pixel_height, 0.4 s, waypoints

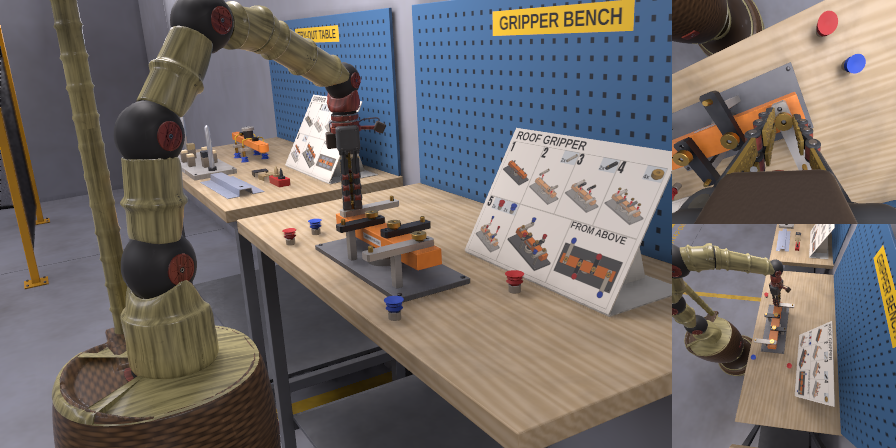R 2 399 1516, 0 100 0, -10 0 99, 28. Base. Camera 521, -2 29 96, 100 8 0

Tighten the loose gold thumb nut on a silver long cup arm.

R350198123500586499486 B500500500
